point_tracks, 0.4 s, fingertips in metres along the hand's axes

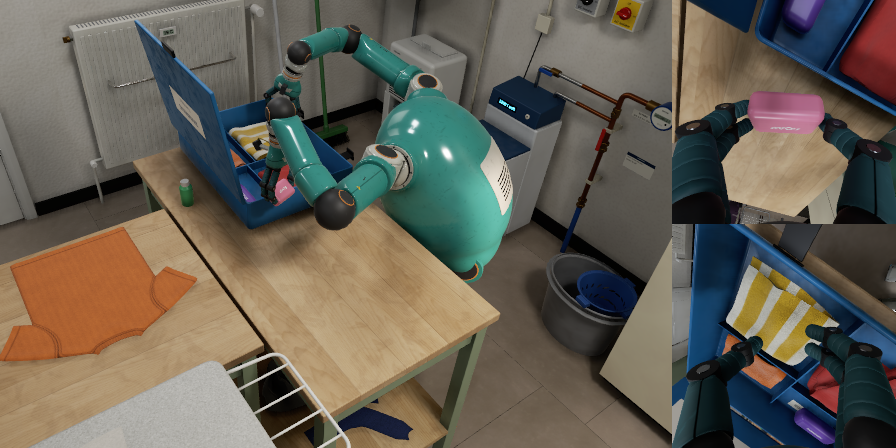R -188 -363 1965, -33 65 69, 87 49 -4, 47, tips 0 -33 146, 12 31 147, -12 31 147. L -147 -91 1602, -5 78 63, 54 -51 67, 69, tips 0 45 145, 12 -41 147, -12 -42 147. Base. Camera 1925, 4 -76 -64
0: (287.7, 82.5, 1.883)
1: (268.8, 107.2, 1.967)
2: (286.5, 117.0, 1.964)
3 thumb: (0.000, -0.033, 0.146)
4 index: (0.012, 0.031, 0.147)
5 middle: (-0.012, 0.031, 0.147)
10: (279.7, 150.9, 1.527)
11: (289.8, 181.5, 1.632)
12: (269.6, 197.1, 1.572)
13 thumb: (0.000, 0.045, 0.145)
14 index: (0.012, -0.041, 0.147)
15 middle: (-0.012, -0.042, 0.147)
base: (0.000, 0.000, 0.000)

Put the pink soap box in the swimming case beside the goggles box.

10: (279.1, 143.0, 1.556)
11: (289.4, 176.9, 1.650)
12: (267.1, 185.5, 1.610)
13 thumb: (0.000, 0.025, 0.143)
14 index: (0.012, -0.027, 0.145)
15 middle: (-0.012, -0.027, 0.145)
